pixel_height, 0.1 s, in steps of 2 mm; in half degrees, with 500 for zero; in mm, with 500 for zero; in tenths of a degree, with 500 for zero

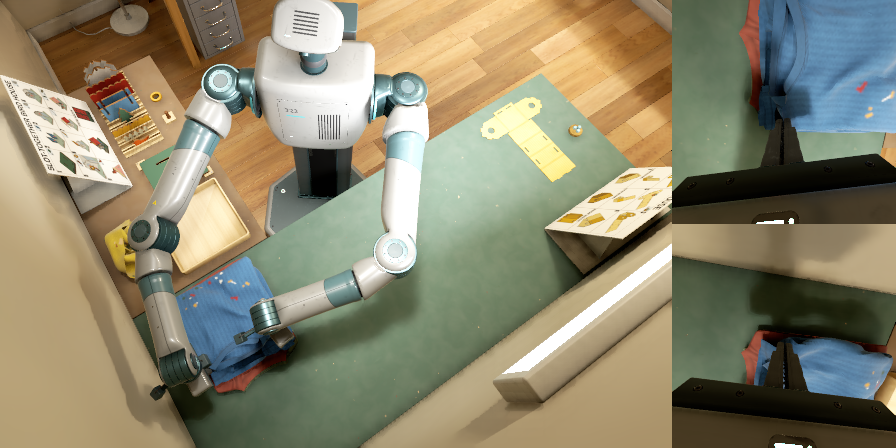R -358 1352 66, -1 100 2, -56 -3 83, 3. L -161 1345 181, -2 100 2, -65 -3 76, 3. Base. Camera 1452, 1 94 35, 100 -1 0

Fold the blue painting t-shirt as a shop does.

R203369059499499498498 L274326062497500497499 B500500500
